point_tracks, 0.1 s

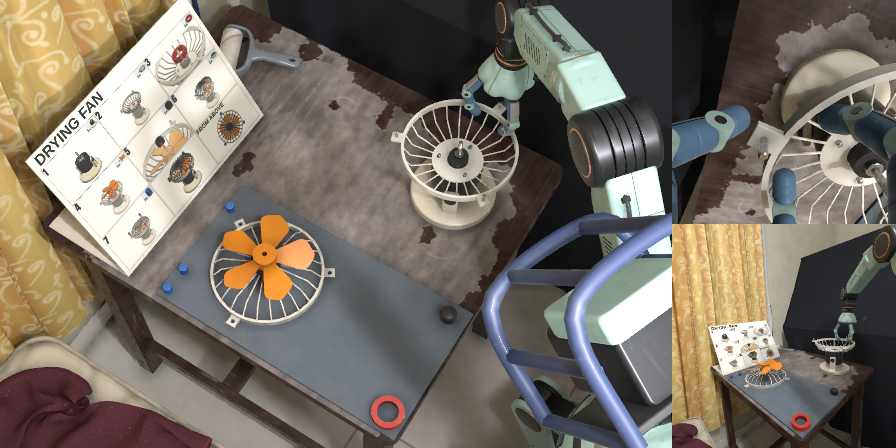R 285 -197 1813, -4 52 86, -68 61 -40, 53, tips 0 -34 147, 30 17 147, -30 17 146. Base. Camera 1664, -2 -48 -88
0: (507.4, 68.2, 1.710)
1: (507.8, 100.3, 1.827)
2: (482.3, 123.6, 1.798)
3: (0.000, -0.034, 0.147)
4: (0.030, 0.017, 0.147)
5: (-0.030, 0.017, 0.146)
base: (0.000, 0.000, 0.000)

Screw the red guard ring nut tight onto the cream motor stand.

0: (508.3, 63.9, 1.698)
1: (508.5, 96.6, 1.815)
2: (483.1, 119.8, 1.787)
3: (0.000, -0.035, 0.147)
5: (-0.029, 0.017, 0.146)
